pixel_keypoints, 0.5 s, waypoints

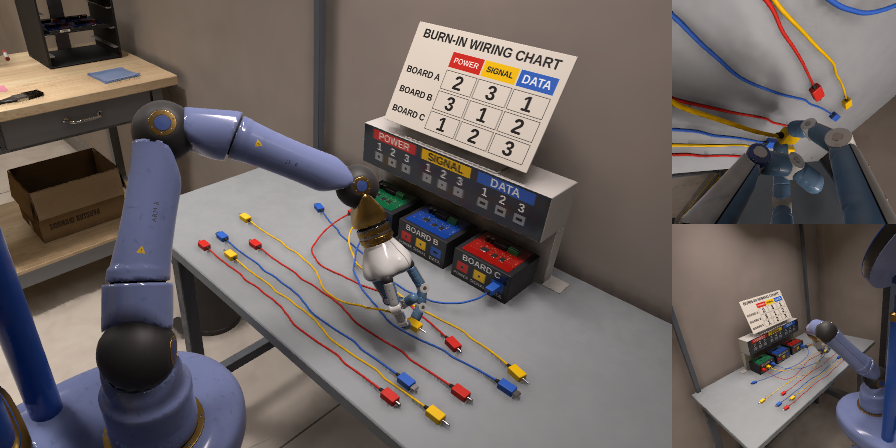R 127 168 962, 36 92 12, 68 -17 -71, 23, tips 0 29 102, 15 5 145, -14 3 144. Base. Camera 1569, 3 -85 -53

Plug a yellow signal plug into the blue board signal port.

R532515513555600521569593539i484497492m515499493
